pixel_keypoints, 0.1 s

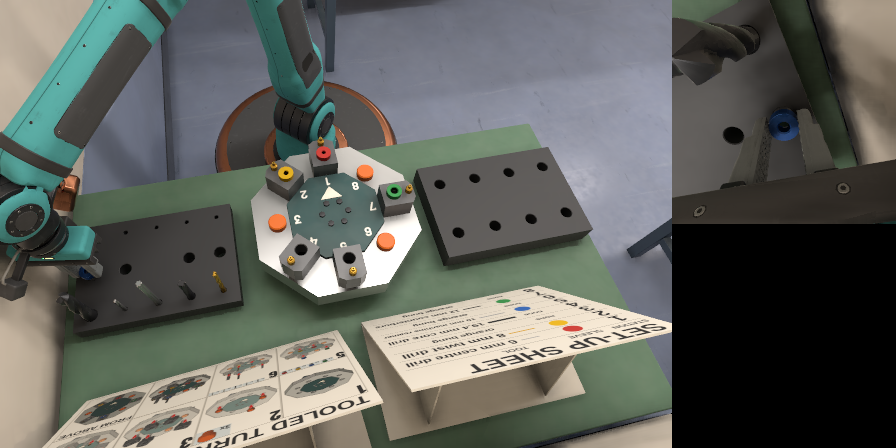R -432 80 763, -2 47 88, -100 2 -4, 26. Camera 777, 3 -47 -88

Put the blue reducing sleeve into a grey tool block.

R201506446249555453237556454
